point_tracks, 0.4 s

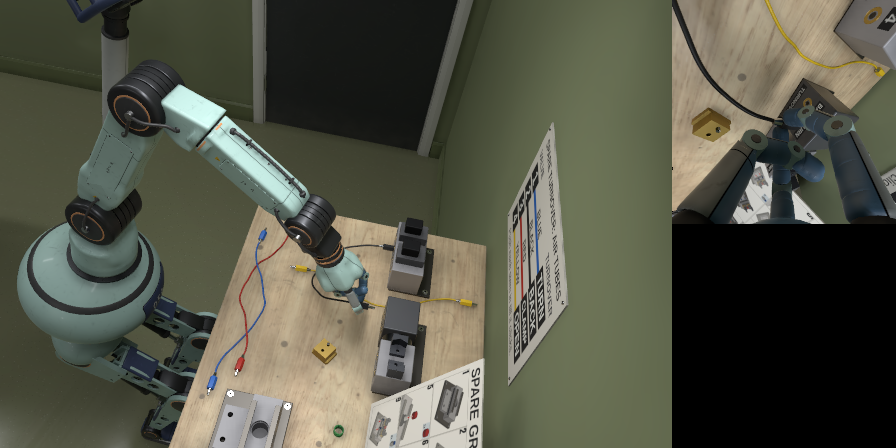R 44 163 1245, 36 67 65, 91 -11 -40, 17, tips 0 28 101, 11 2 144, -11 2 144. Camera 1137, 10 -64 -76
0: (335.3, 265.3, 1.167)
1: (348.0, 302.0, 1.252)
2: (364.6, 301.0, 1.238)
3: (0.000, 0.028, 0.101)
4: (0.011, 0.002, 0.144)
5: (-0.011, 0.002, 0.144)

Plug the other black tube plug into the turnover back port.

0: (338.6, 271.3, 1.190)
1: (351.5, 306.6, 1.275)
2: (366.7, 305.5, 1.262)
4: (-0.009, 0.000, 0.133)
5: (0.009, 0.000, 0.133)
